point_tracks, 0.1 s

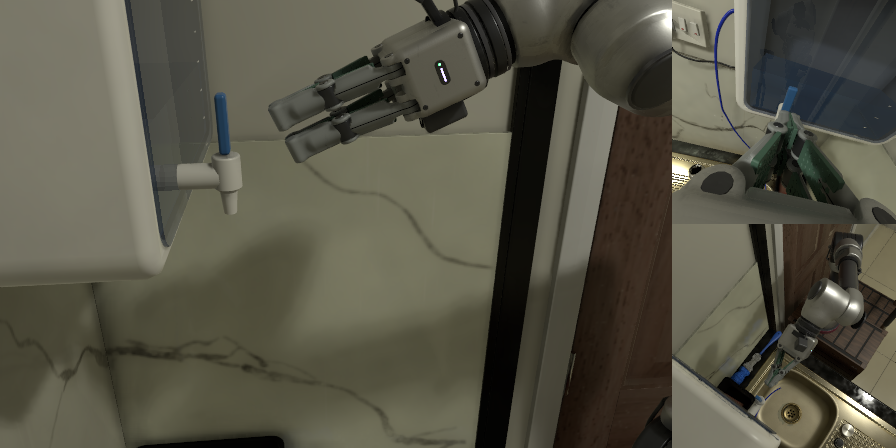R -30 -81 479, -91 41 11, -7 -41 91, 0. Camera 1708, -1 -91 -41
0: (432.4, 61.5, 0.466)
1: (298.7, 128.7, 0.470)
2: (298.3, 122.5, 0.489)

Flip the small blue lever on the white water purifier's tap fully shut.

0: (481.7, 59.9, 0.469)
1: (351.1, 133.8, 0.455)
2: (344.6, 116.0, 0.510)
